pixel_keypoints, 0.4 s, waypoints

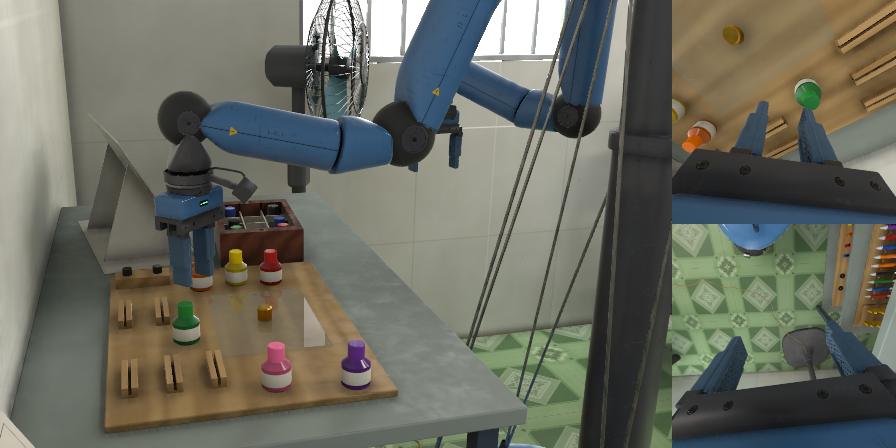R 222 -136 1745, -1 96 29, -92 10 -37, 94. L -206 69 1116, -1 95 30, -50 26 -83, 37. Base. Camera 496, 1 -96 -29

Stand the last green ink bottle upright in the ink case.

R599331500 L344474474334605474361587474 B500500500
